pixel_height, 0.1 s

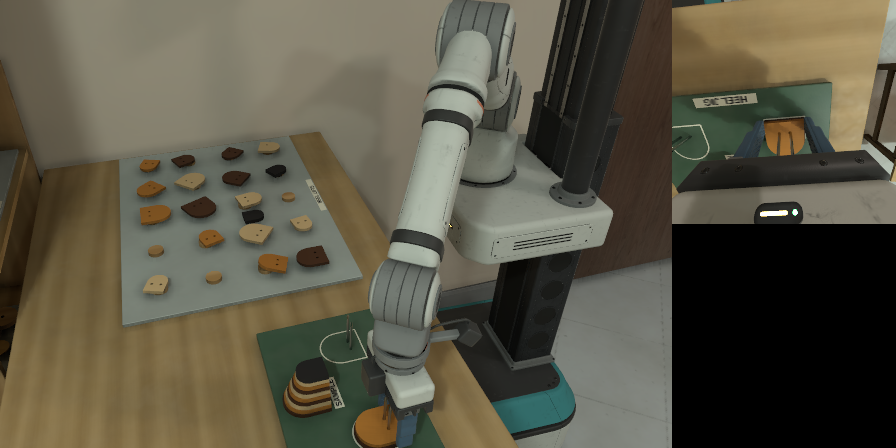R 79 677 500, 1 100 0, 29 0 -96, 56. Base. Camera 709, 0 58 81, 100 0 0

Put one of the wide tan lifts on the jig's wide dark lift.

R394417030500500500490 B500500500
